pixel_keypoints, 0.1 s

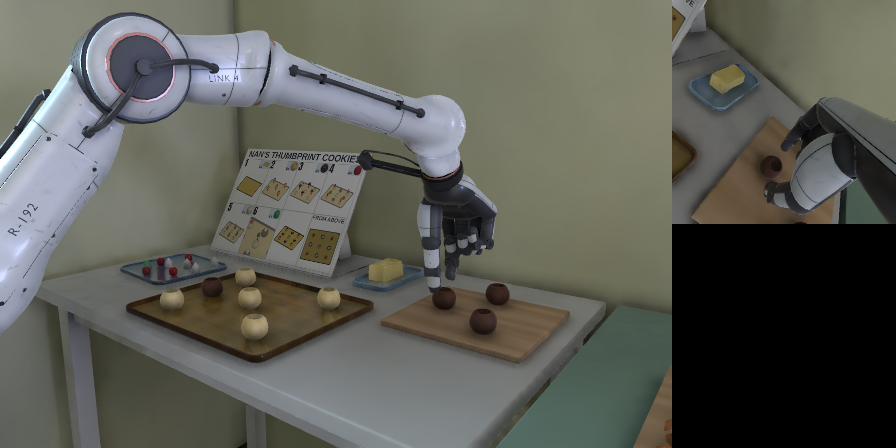R 187 88 941, 0 98 19, 52 -16 84, 35, tips 22 28 177, 22 105 178, 9 62 105, -14 57 94, -30 56 84. Base. Camera 343, -1 -98 -19

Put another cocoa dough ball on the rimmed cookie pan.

R607480504600585507610575502t500500500i500499500m500500500r500500500l500500499 B500500500
